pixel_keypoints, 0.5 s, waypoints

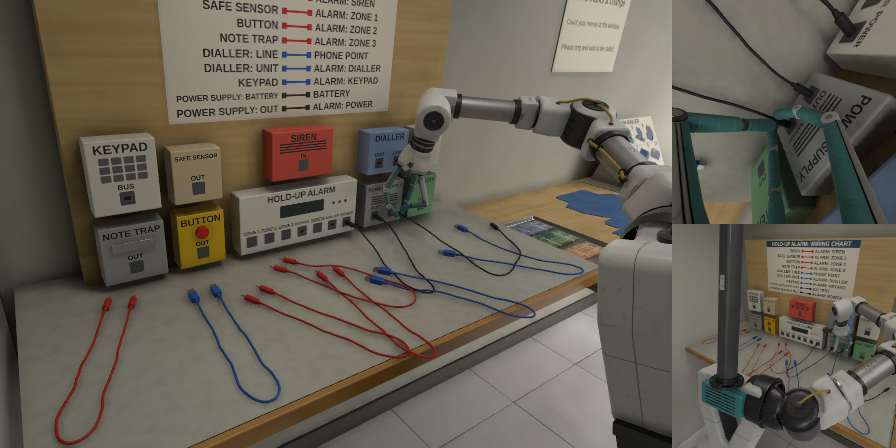R 161 -35 1248, -23 76 61, -51 -63 58, 24, tips 0 -19 167, 7 -16 193, -6 -18 192. Base. Camera 495, 5 -92 -39

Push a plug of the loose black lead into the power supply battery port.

R570423508559482512553472505t500500500i487517501m512518501 B500500500
